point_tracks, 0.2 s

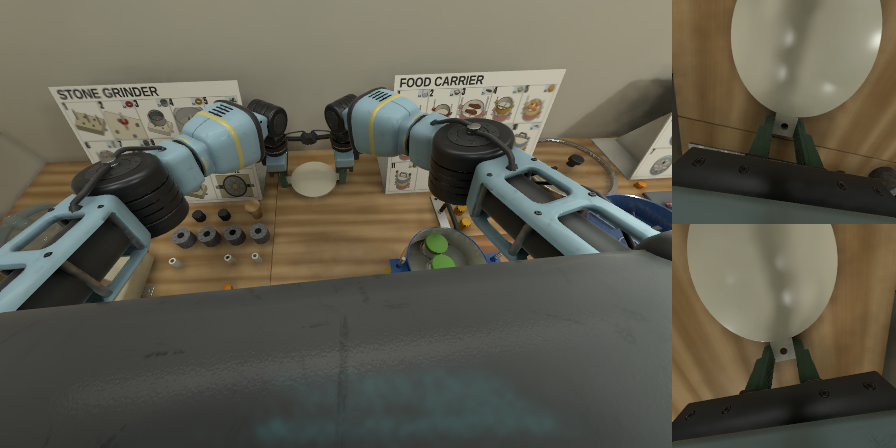R 19 -152 703, 0 50 87, -9 -86 50, 28. L -159 -138 695, 0 50 87, 9 86 -49, 28. Base. Head -6 60. Camera 550, 0 -50 -87
0: (342.0, 143.9, 0.599)
1: (341.7, 180.5, 0.691)
2: (340.2, 169.0, 0.715)
10: (275.0, 148.1, 0.591)
11: (283.8, 184.5, 0.684)
12: (284.1, 172.6, 0.707)
base: (0.000, 0.000, 0.000)
head: (-0.101, 1.051)

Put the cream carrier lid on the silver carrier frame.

0: (342.1, 142.1, 0.594)
1: (341.3, 175.8, 0.693)
2: (340.7, 171.0, 0.703)
10: (274.9, 146.8, 0.586)
11: (283.8, 182.4, 0.681)
12: (284.0, 173.0, 0.700)
head: (-0.099, 1.050)
